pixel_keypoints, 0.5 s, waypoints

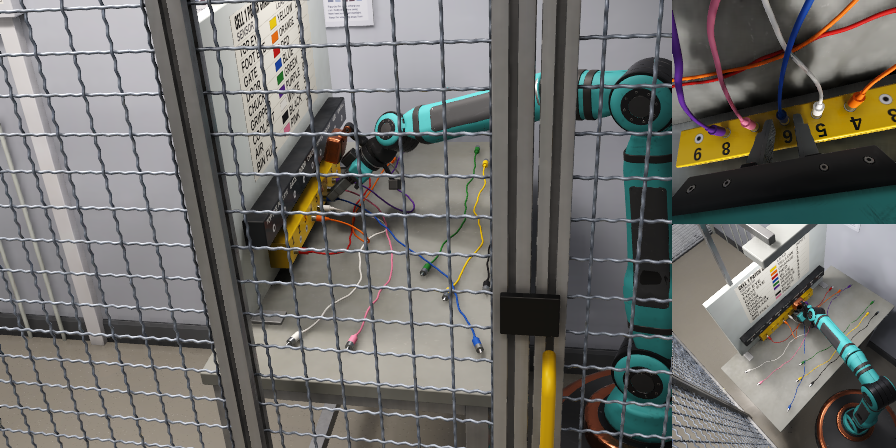R -3 -76 1913, -64 58 50, -24 47 -85, 27. Camera 901, -9 -88 -47

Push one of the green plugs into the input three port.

R586386448548443428555454426
